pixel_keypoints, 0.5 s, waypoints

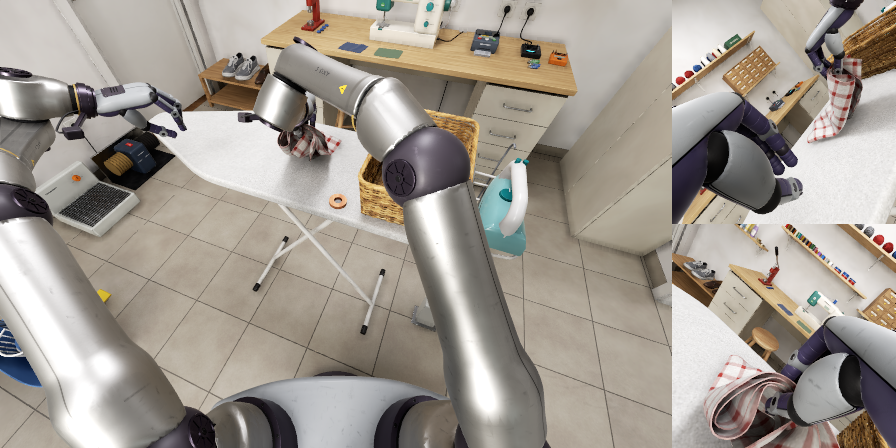R -90 -244 710, 4 32 95, 10 -94 32, 0, tips 19 42 138, 23 60 139, 6 57 139, -12 55 134. L -392 -233 670, 34 30 89, -75 66 7, 12, tips 17 -37 137, 24 -66 138, 6 -66 138, -13 -67 134. Camera 1436, 0 -61 -79

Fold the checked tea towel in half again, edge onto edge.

R455307503464365502464359499t503546475i498471486m500486491r501498499 L289304500334365500345348500t499500500i500501499m500501499r500500500
